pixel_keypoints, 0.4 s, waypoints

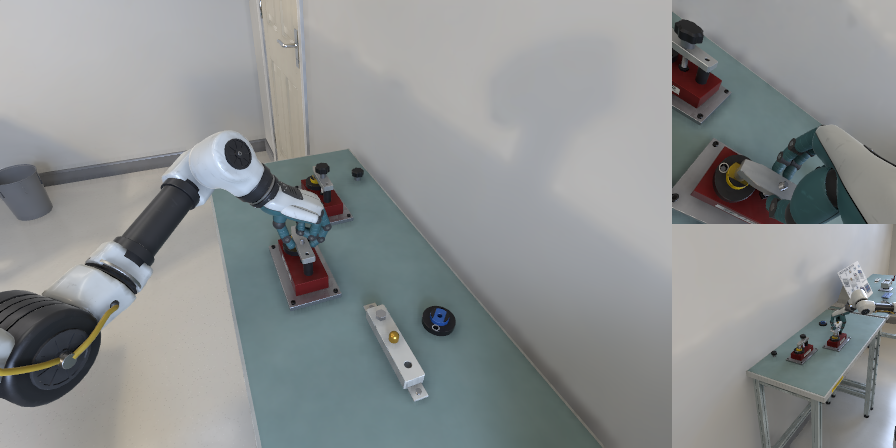R -62 29 702, 2 78 63, 95 -20 22, 24, tips 15 25 124, 24 64 126, 7 65 125, -10 43 56, -22 42 51. Base. Camera 548, 0 -79 -62

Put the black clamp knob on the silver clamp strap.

R458401450441497448486483462t500483500i500521500m500521500r500496506l501498506 B500500500
